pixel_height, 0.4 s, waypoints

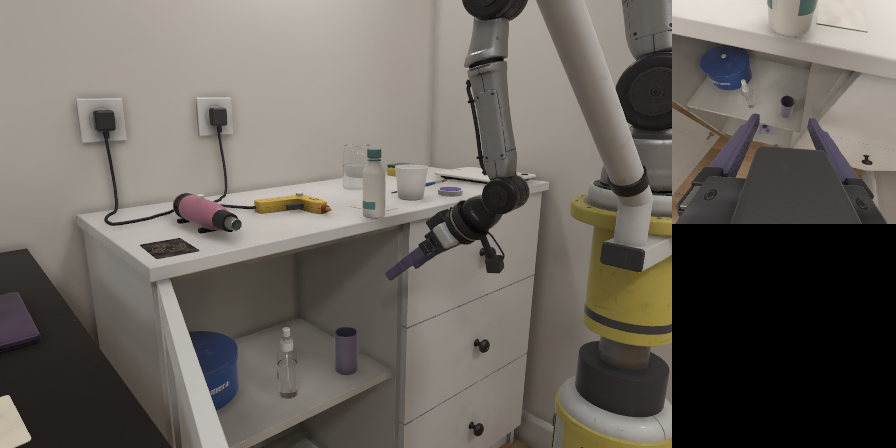R 126 303 870, -55 66 50, 67 0 74, 72. Camera 583, 0 24 97, 100 1 0

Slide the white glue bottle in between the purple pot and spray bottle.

R405212381500498500500
